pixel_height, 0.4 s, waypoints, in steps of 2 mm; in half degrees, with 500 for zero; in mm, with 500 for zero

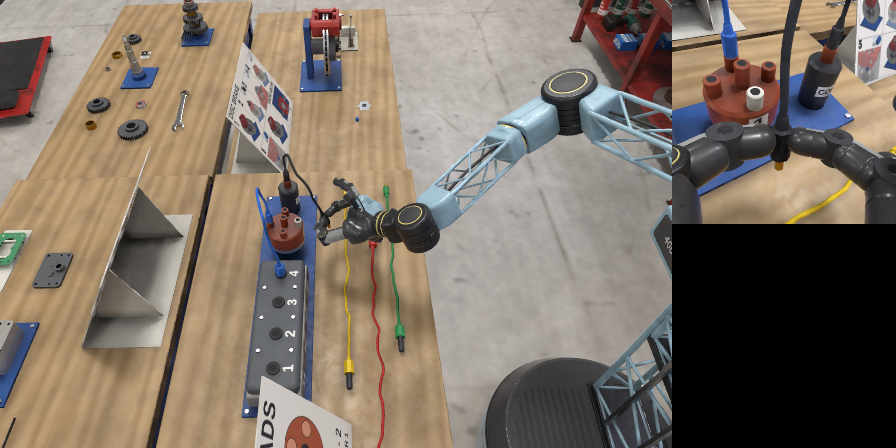R -60 940 814, -74 43 51, 53 -9 85, 9, tips 0 -19 158, 30 96 175, 0 13 160, -30 96 176. Camera 1928, -3 77 64, 100 3 0

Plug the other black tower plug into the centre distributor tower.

R314203516506484520491t500514492i500499500m500479487r500499500
